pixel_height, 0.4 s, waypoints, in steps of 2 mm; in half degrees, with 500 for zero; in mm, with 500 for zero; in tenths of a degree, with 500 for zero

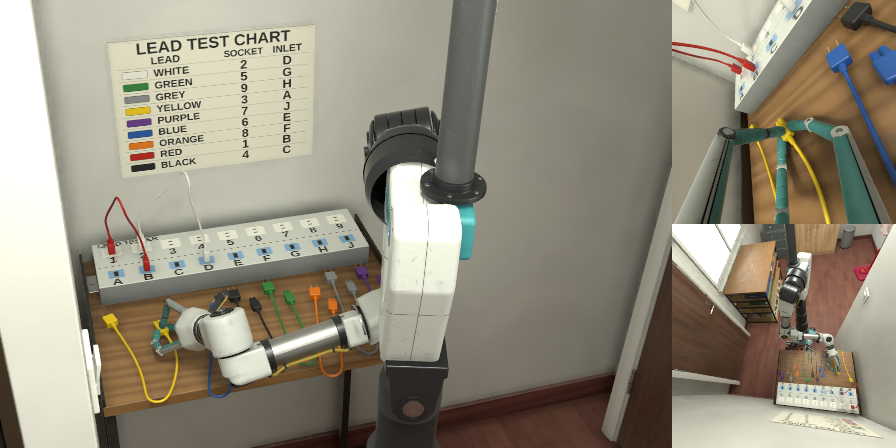R -314 1275 1504, -53 54 65, 35 84 -42, 9, tips 0 -4 196, 13 4 199, -14 4 199. Base. Camera 2116, 2 56 83, 100 -3 0

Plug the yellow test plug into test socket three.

R155337418500512500501t500510496i474489489m526491490 B500501500
